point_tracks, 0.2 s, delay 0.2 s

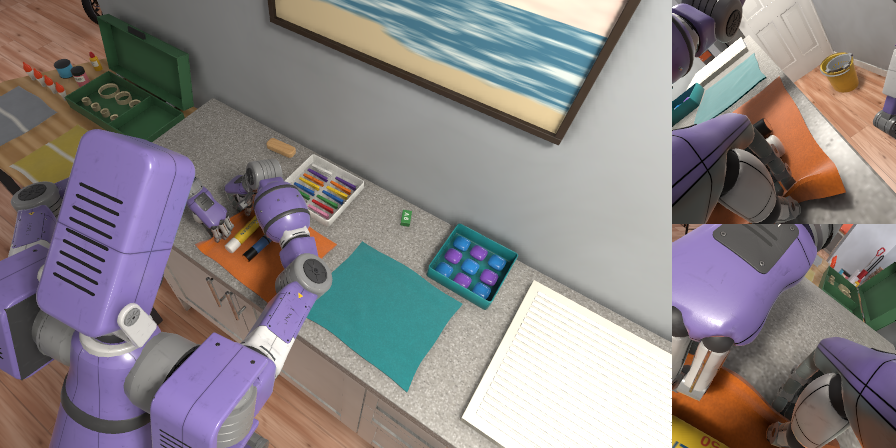R -258 -41 1254, 2 60 80, -80 -47 37, 10, tips 15 32 125, 21 59 125, 4 57 125, -12 52 122. L -321 31 1201, 2 60 80, -80 -47 37, 7, tips 14 -33 125, 21 -55 125, 4 -56 125, -12 -55 122. Base. Camera 1013, 1 -58 -81
0: (233.6, 179.2, 1.158)
1: (246.4, 210.7, 1.249)
2: (238.5, 205.8, 1.260)
3: (0.015, 0.032, 0.125)
4: (0.021, 0.059, 0.125)
5: (0.004, 0.057, 0.125)
6: (-0.012, 0.052, 0.122)
10: (203.2, 206.7, 1.105)
11: (211.3, 232.4, 1.206)
12: (218.5, 237.2, 1.196)
13: (0.014, -0.033, 0.125)
14: (0.021, -0.055, 0.125)
15: (0.004, -0.056, 0.125)
16: (-0.012, -0.055, 0.122)
base: (0.000, 0.000, 0.000)

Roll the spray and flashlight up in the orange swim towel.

0: (235.1, 180.6, 1.160)
1: (246.3, 211.2, 1.253)
2: (241.1, 207.9, 1.260)
3: (0.015, 0.038, 0.125)
4: (0.021, 0.052, 0.125)
5: (0.004, 0.049, 0.125)
6: (-0.012, 0.047, 0.121)
10: (204.9, 208.5, 1.107)
11: (213.3, 234.5, 1.207)
12: (219.1, 238.5, 1.199)
13: (0.015, -0.036, 0.124)
15: (0.004, -0.050, 0.125)
16: (-0.012, -0.047, 0.122)
